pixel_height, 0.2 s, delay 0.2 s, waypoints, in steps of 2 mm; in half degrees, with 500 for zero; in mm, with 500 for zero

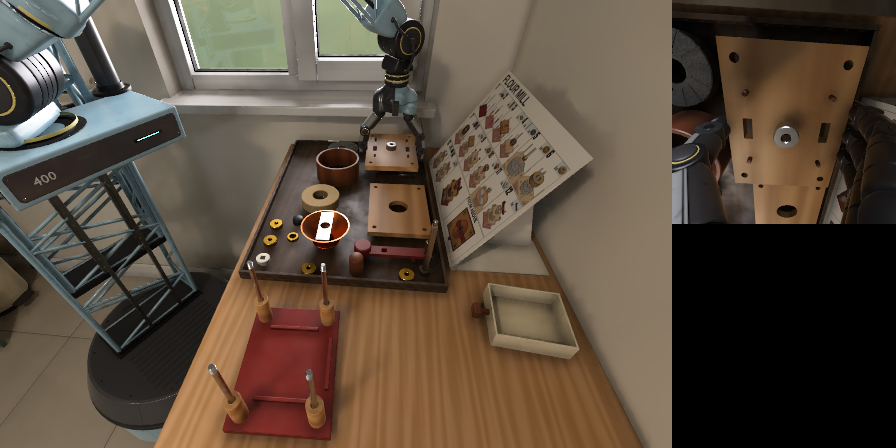R 142 447 831, 0 100 0, 99 0 -11, 134, tips 0 -77 177, 30 81 179, 0 81 179, -30 80 179. Camera 1364, -2 66 75, 100 3 0

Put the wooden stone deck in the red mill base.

R389139481500499500486t500529502i500487503m500487503r500485503
